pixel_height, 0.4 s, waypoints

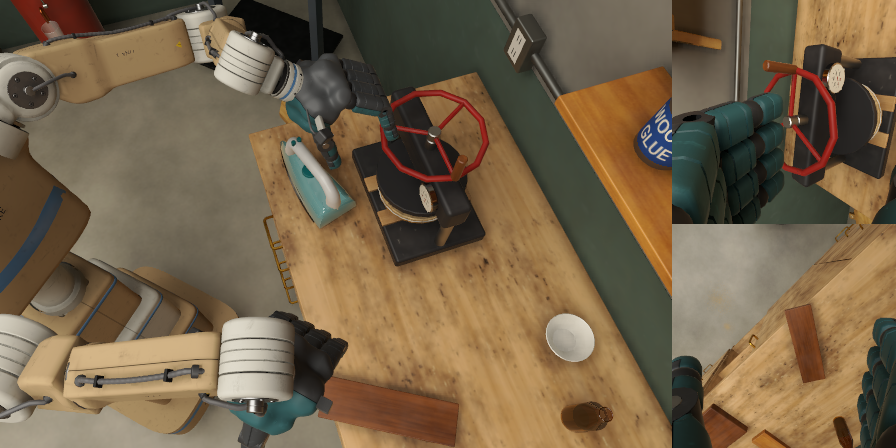R -76 769 76, 0 100 0, 45 0 89, 156, tips 0 -96 181, 43 93 184, 14 93 184, -14 93 184, -43 93 184. L 68 765 538, 77 63 7, -59 75 -30, 105, tips 0 119 165, 43 -11 183, 14 -11 183, -14 -11 183, -43 -11 183. Camera 1211, 0 92 40, 100 0 0

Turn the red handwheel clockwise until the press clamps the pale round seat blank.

R284388442500500500500 L385109452518512475499t500500500i500500500m500500500r500500500l500500500
